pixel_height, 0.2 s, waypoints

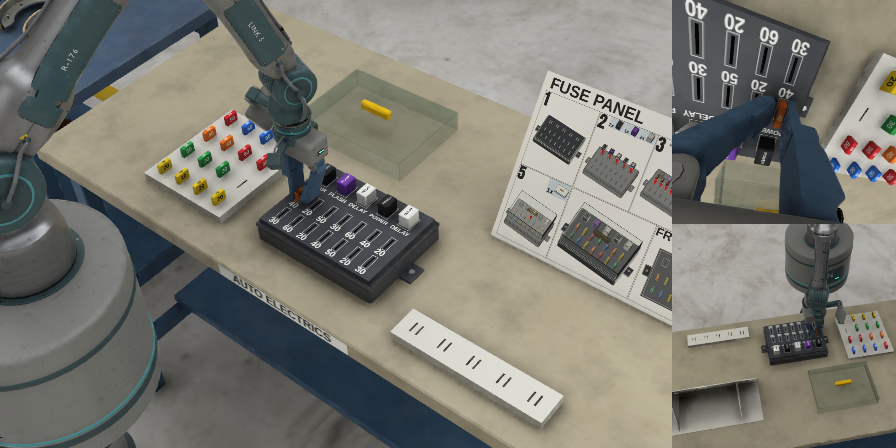R -160 1155 1270, -3 100 2, -76 -4 65, 13. Base. Camera 1221, -6 70 71, 100 8 0

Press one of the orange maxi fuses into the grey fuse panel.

R298184080500500500509
